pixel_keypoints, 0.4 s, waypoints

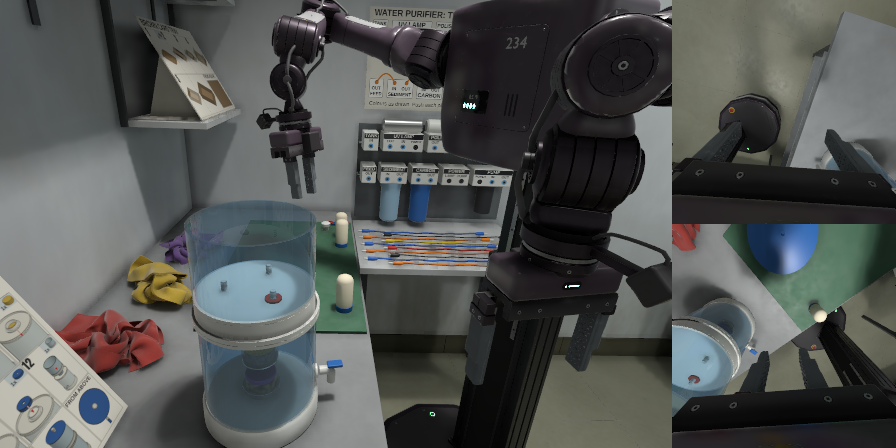R -65 -69 782, 11 96 27, 54 -29 79, 38. L 201 145 401, -3 93 37, -98 4 -19, 110. Base. Camera 1322, 3 -93 -36

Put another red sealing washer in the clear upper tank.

R471388680473467680484457675 L717551501 B500500500
